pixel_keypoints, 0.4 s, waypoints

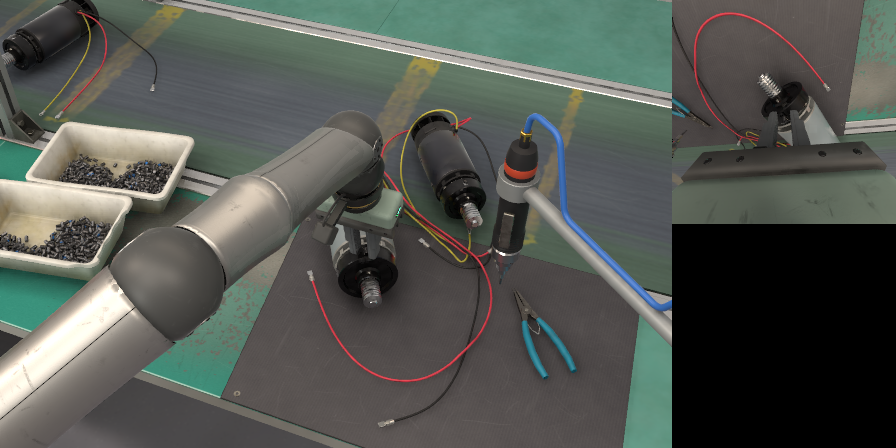R 41 32 1199, 10 59 80, -92 -26 31, 17. Base. Camera 975, -2 -71 -70

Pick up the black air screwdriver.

R521445487547536481515528484 B500500500
